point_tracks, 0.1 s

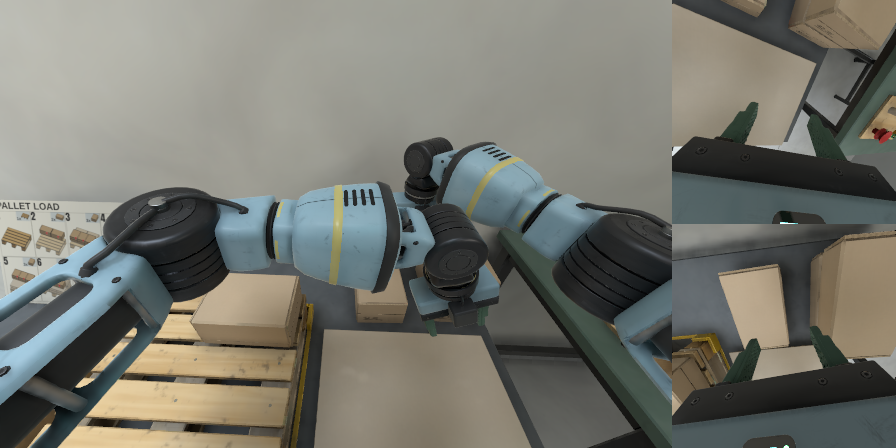R 182 35 597, 0 80 60, 100 -5 6, 70. L 207 172 417, 34 73 59, 94 -31 -16, 70. Base. Camera 613, 0 -80 -60
0: (417.9, 195.4, 0.525)
1: (390.3, 238.0, 0.595)
2: (425.6, 236.1, 0.600)
10: (449.7, 281.5, 0.346)
11: (480.5, 315.2, 0.410)
12: (427.9, 327.7, 0.425)
base: (0.000, 0.000, 0.000)

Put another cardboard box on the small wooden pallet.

0: (417.9, 195.4, 0.525)
1: (390.3, 238.0, 0.594)
2: (425.6, 236.1, 0.600)
10: (449.6, 281.6, 0.346)
11: (480.4, 315.3, 0.410)
12: (427.8, 327.6, 0.425)
base: (0.002, 0.000, -0.003)
